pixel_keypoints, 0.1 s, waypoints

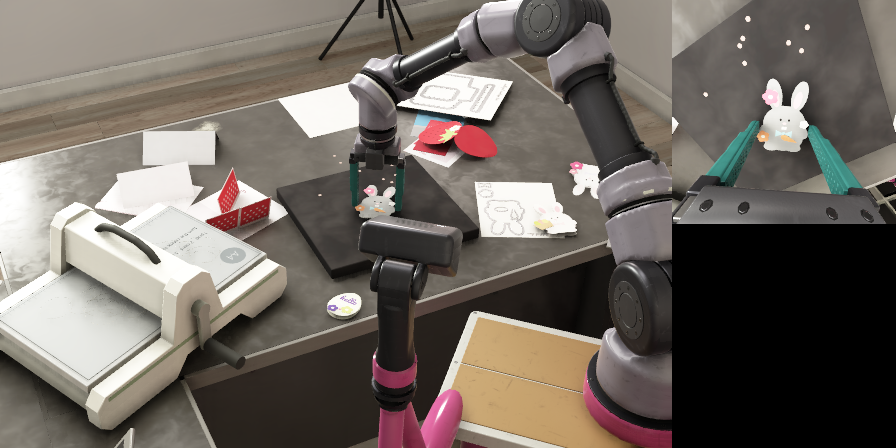R 78 -43 1872, 1 80 59, 98 10 -16, 72. Camera 2057, -1 -80 -60

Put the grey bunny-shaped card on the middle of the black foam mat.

R539389503516466501560470505
